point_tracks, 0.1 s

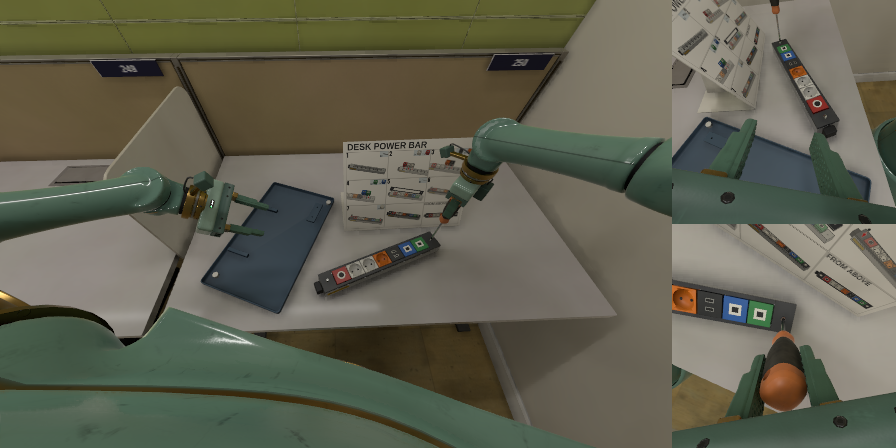R 313 -41 606, 1 57 82, 68 -60 42, 33. L -179 -10 532, 81 24 54, -7 95 -31, 55. Base. Head 16 54. Camera 1425, 0 -58 -81
0: (473.2, 174.3, 0.508)
1: (446.4, 213.5, 0.595)
2: (455.6, 202.2, 0.617)
10: (202.2, 204.4, 0.468)
11: (256.6, 233.8, 0.520)
12: (262.1, 204.0, 0.544)
base: (0.000, 0.000, 0.000)
head: (0.275, 0.949)

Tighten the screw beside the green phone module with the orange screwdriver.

0: (472.0, 174.2, 0.510)
1: (443.2, 209.9, 0.604)
2: (456.8, 206.0, 0.612)
10: (202.3, 204.2, 0.468)
11: (256.6, 233.7, 0.521)
12: (262.2, 204.0, 0.544)
